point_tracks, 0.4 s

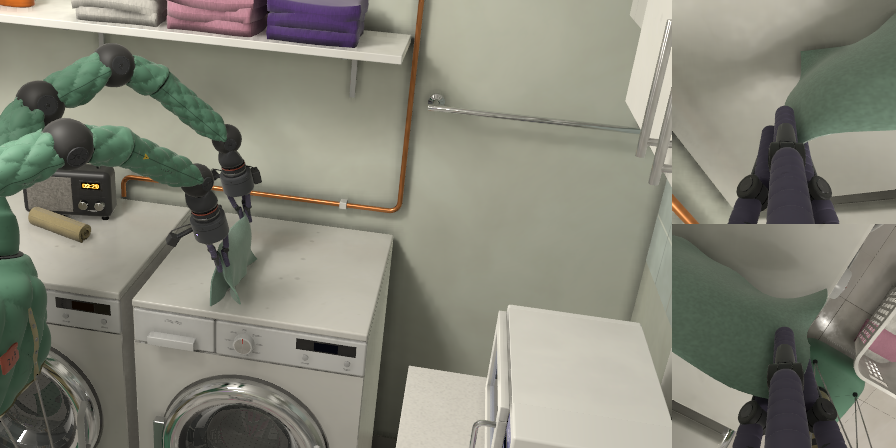R -279 97 1958, 14 80 58, 77 28 -57, 13. L -245 -18 2203, 14 82 56, -15 58 -80, 9. Camera 1916, 6 -90 -43
0: (208.5, 223.3, 1.889)
1: (215.4, 260.8, 1.968)
2: (224.9, 265.0, 1.949)
10: (235.9, 179.0, 2.136)
11: (243.9, 219.3, 2.191)
12: (246.5, 213.2, 2.215)

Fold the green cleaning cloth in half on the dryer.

0: (181.2, 231.7, 1.908)
1: (199.4, 268.3, 1.982)
2: (206.7, 269.9, 1.964)
10: (211.6, 186.0, 2.157)
11: (229.1, 224.2, 2.208)
12: (231.2, 218.4, 2.230)
